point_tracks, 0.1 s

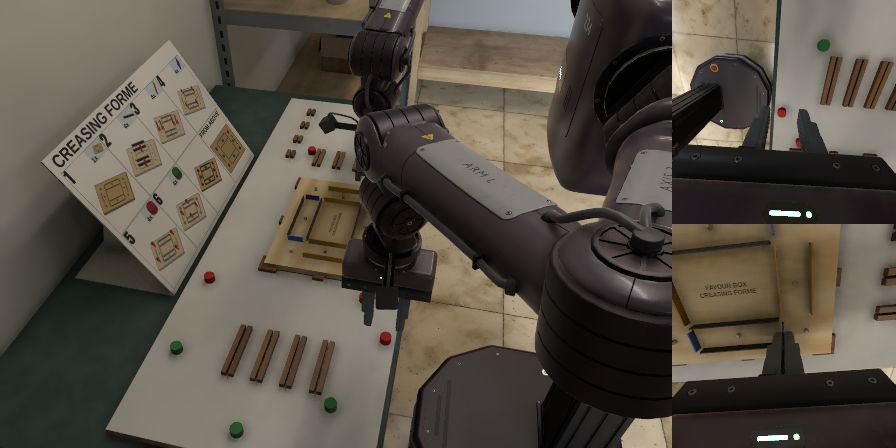R 69 -55 1048, 1 73 68, 23 -66 71, 1. L 66 127 741, 0 74 68, -98 -15 16, 32. Base. Camera 733, 0 -73 -68
0: (373.4, 142.0, 0.967)
1: (370.1, 197.7, 1.041)
2: (372.1, 190.8, 1.056)
10: (389.4, 255.3, 0.660)
11: (364.8, 313.5, 0.745)
12: (402.9, 320.2, 0.737)
base: (0.000, 0.000, 0.000)

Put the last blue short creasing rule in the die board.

0: (373.5, 142.8, 0.968)
1: (370.0, 198.2, 1.042)
2: (371.9, 191.6, 1.057)
10: (389.4, 255.4, 0.660)
11: (364.8, 313.5, 0.745)
12: (402.9, 320.3, 0.737)
